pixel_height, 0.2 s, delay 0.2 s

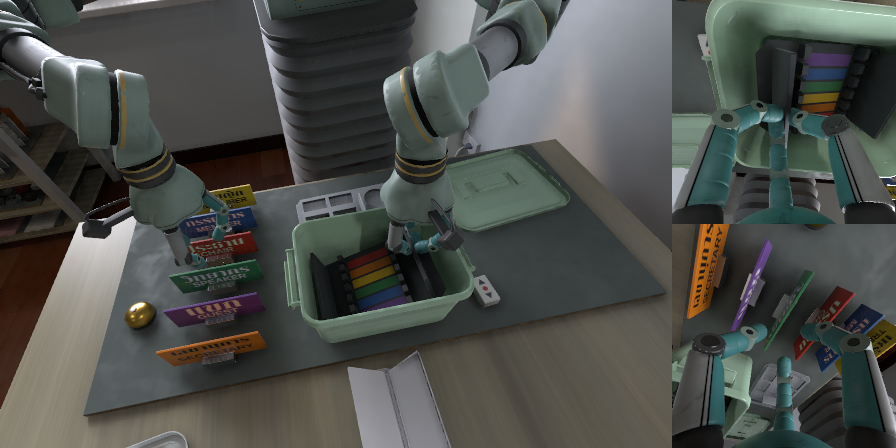R -245 409 314, 0 100 0, -18 -1 98, 44, tips 0 -30 146, 26 15 147, -26 15 147. L 87 424 310, 3 100 -2, -70 1 -71, 5, tips 0 9 145, 14 -2 140, 5 -6 142. Base. Camera 554, -5 76 64, 100 7 0

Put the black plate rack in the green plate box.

R198243145500500500501t500500500i500500500m500500500 L413246118502500493520t502471477i474508484m514528478 B500500500
